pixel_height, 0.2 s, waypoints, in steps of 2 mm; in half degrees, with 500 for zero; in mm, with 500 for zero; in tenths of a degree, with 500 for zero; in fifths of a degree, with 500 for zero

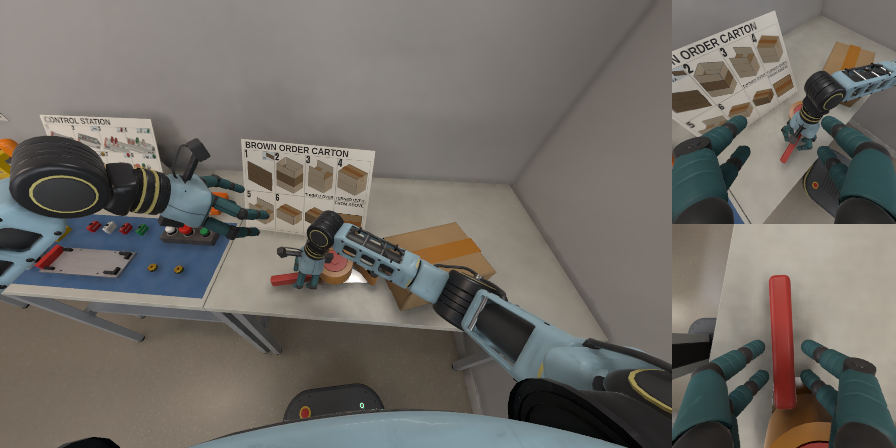R -96 599 303, -34 94 -4, -11 0 99, 37, tips 19 -27 131, 19 26 131, -19 26 131, -19 -25 131. L -173 308 295, 53 71 47, 66 0 -75, 76, tips 19 46 131, 19 -46 131, -19 -46 131, -19 46 131. Base. Head -6 50. Camera 1484, 0 77 64, 100 0 0

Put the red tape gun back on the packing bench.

R299266469500500500521t500491500i500511500m500511500r500488500 L244208588500500500501t500500500i500500500m500501501r500500500 B500500500
